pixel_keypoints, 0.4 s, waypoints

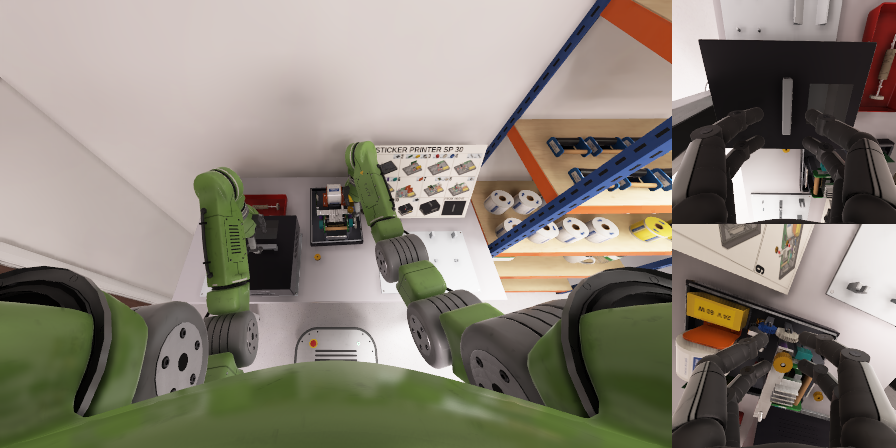R 73 -65 855, 1 50 86, 41 79 -46, 33, tips 18 -25 147, 18 24 147, -18 24 147, -18 -24 146. L -252 47 702, 0 50 87, 0 -87 50, 46, tips 18 31 147, 18 -31 147, -18 -31 146, -18 31 147. Base. Head 0 60. Camera 827, 0 -50 -87

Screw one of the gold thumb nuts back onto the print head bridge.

R520443505515467501520479507t500501500i500499500m500499500r500500500 L405492500421505503417537497t500499500i500500499m500500500r500500500 B500500500
